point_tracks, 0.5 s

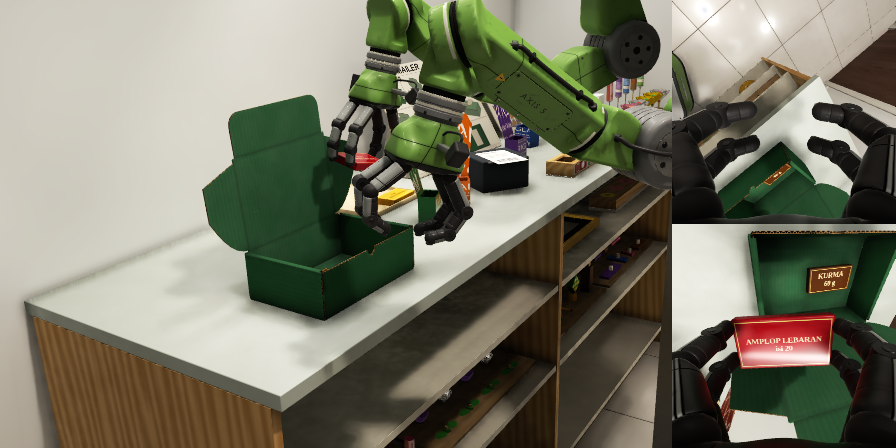R 45 -118 1311, -21 95 23, -61 5 -79, 93, tips 19 -55 147, 18 54 147, -18 55 147, -18 -54 147. L 79 16 929, -27 94 21, -93 -19 -32, 47, tips 18 31 131, 18 -31 130, -18 -31 131, -18 31 131. Base. Camera 1297, -7 -95 -31
0: (376.1, 87.0, 1.283)
1: (379.1, 155.9, 1.355)
2: (341.1, 154.8, 1.266)
3: (0.019, -0.055, 0.147)
4: (0.018, 0.054, 0.147)
5: (-0.018, 0.055, 0.147)
6: (-0.018, -0.054, 0.147)
10: (427.9, 142.1, 0.903)
11: (374.8, 230.6, 0.918)
12: (423.3, 240.6, 0.939)
13: (0.018, 0.031, 0.131)
14: (0.018, -0.031, 0.130)
15: (-0.018, -0.031, 0.131)
16: (-0.018, 0.031, 0.131)
base: (0.000, 0.000, 0.000)

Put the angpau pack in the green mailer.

0: (325.5, 130.4, 1.201)
1: (349.0, 197.1, 1.268)
2: (310.9, 210.0, 1.196)
3: (0.019, -0.038, 0.147)
4: (0.018, 0.026, 0.146)
5: (-0.018, 0.028, 0.146)
6: (-0.018, -0.024, 0.145)
10: (427.8, 142.2, 0.903)
11: (374.7, 230.7, 0.918)
12: (423.4, 240.7, 0.939)
15: (-0.018, -0.031, 0.130)
